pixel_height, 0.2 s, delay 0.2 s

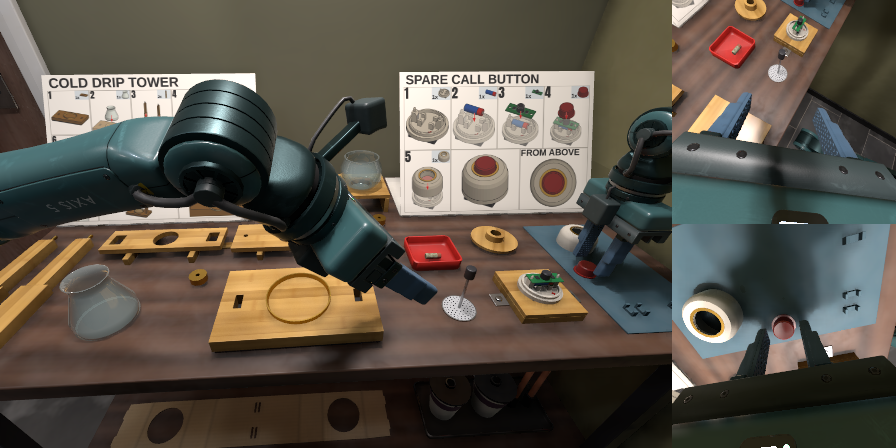R 420 330 390, 0 100 0, 4 0 -100, 38. L 65 216 249, 65 71 28, 39 0 -92, 78. Base. Camera 363, 0 56 83, 100 0 0

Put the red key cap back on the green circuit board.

R589262023500500499499 B500500500
